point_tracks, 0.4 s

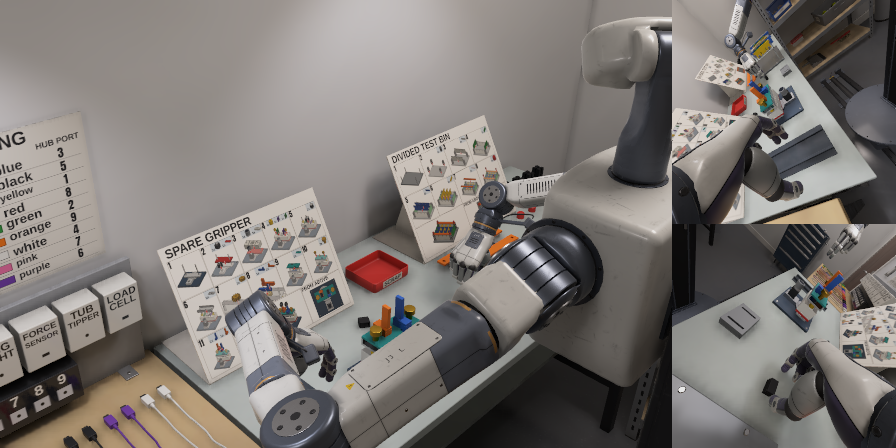R 325 152 1764, 0 87 49, -65 37 -66, 24, tips 15 19 124, 16 74 125, 6 43 74, -10 40 66, -21 39 59. L -46 284 1297, 0 87 50, -66 37 -65, 67, tips 15 -6 124, 24 -88 126, 7 -88 126, -10 -40 66, -22 -39 59. Base. Camera 1059, 0 -87 -50
0: (475.4, 243.6, 1.705)
1: (475.5, 282.6, 1.778)
2: (465.7, 290.5, 1.749)
3: (0.015, 0.019, 0.124)
4: (0.016, 0.074, 0.125)
5: (0.006, 0.043, 0.074)
6: (-0.010, 0.040, 0.066)
7: (-0.021, 0.039, 0.059)
10: (307.9, 329.7, 1.237)
11: (291.9, 396.9, 1.269)
12: (325.6, 371.4, 1.326)
13: (0.015, -0.006, 0.124)
14: (0.024, -0.088, 0.126)
15: (0.007, -0.088, 0.126)
16: (-0.010, -0.040, 0.066)
17: (-0.022, -0.039, 0.059)
base: (0.000, 0.000, 0.000)

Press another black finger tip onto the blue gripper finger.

0: (475.3, 244.2, 1.706)
1: (475.7, 283.0, 1.780)
2: (465.9, 291.0, 1.750)
3: (0.015, 0.019, 0.125)
10: (307.9, 329.9, 1.237)
11: (291.9, 397.1, 1.268)
12: (325.7, 371.5, 1.325)
14: (0.024, -0.088, 0.125)
15: (0.007, -0.089, 0.126)
